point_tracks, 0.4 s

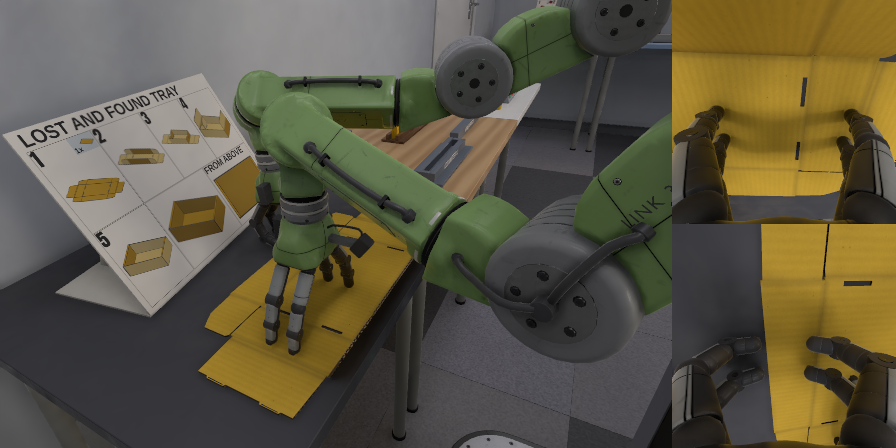R -72 37 755, 17 88 43, 86 8 -51, 44, tips 19 -30 131, 18 30 130, -18 30 131, -18 -30 131. L -33 116 602, 4 87 49, -49 45 -75, 126, tips 18 75 146, 18 -75 146, -18 -74 147, -18 74 146. Base. Camera 1169, -5 -87 -49
0: (279.7, 181.6, 0.703)
1: (281.0, 241.8, 0.771)
2: (309.7, 245.7, 0.739)
3: (0.019, -0.030, 0.131)
4: (0.018, 0.030, 0.130)
5: (-0.018, 0.030, 0.131)
6: (-0.018, -0.030, 0.131)
10: (306.1, 232.4, 0.542)
11: (282.5, 338.0, 0.547)
12: (336.9, 276.7, 0.657)
13: (0.018, 0.075, 0.146)
14: (0.018, -0.075, 0.146)
15: (-0.018, -0.074, 0.147)
16: (-0.018, 0.074, 0.146)
base: (0.000, 0.000, 0.000)

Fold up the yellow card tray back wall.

0: (282.8, 187.8, 0.705)
1: (283.4, 247.6, 0.772)
2: (312.2, 251.8, 0.740)
3: (0.019, -0.029, 0.130)
4: (0.018, 0.029, 0.130)
5: (-0.018, 0.029, 0.131)
10: (309.0, 245.1, 0.553)
11: (286.8, 348.1, 0.554)
12: (336.5, 291.1, 0.662)
13: (0.018, 0.066, 0.149)
14: (0.018, -0.062, 0.150)
15: (-0.018, -0.063, 0.150)
16: (-0.018, 0.066, 0.149)
